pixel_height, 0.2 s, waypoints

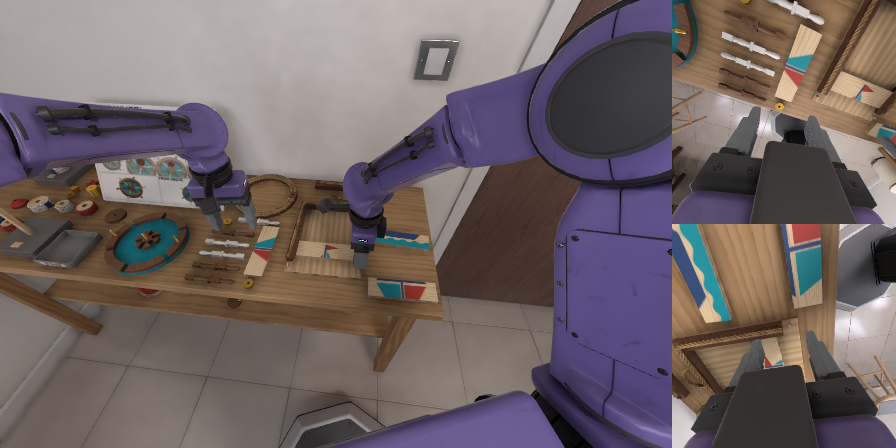R 59 507 357, 0 100 1, -11 1 -99, 61. L -220 417 372, 0 100 -1, 100 0 5, 65. Base. Camera 594, 0 75 66, 100 0 0

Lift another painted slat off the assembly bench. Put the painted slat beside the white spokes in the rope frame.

R378259086499500499500 L246225136501507500496 B500500500
